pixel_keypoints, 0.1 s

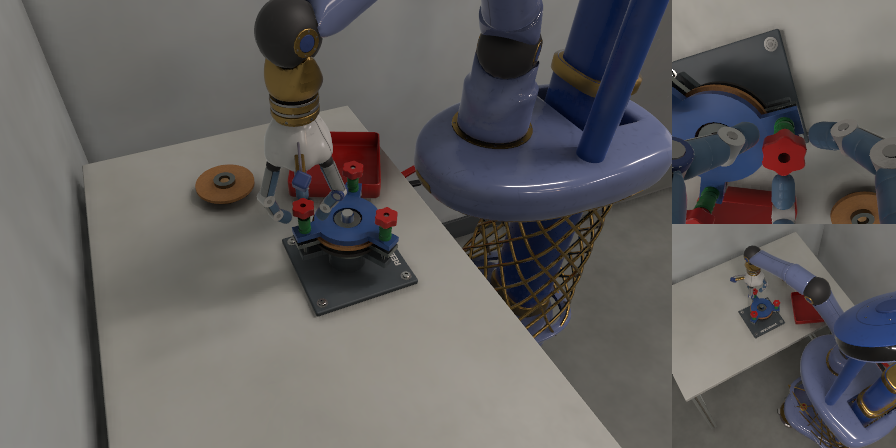R -46 -26 754, 2 72 69, -91 -27 31, 41, tips 0 -29 147, 25 14 146, -25 14 147. Camera 647, -1 -73 -69

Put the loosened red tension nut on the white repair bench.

R462363499480483494453459504t500502500i498499500m503499499
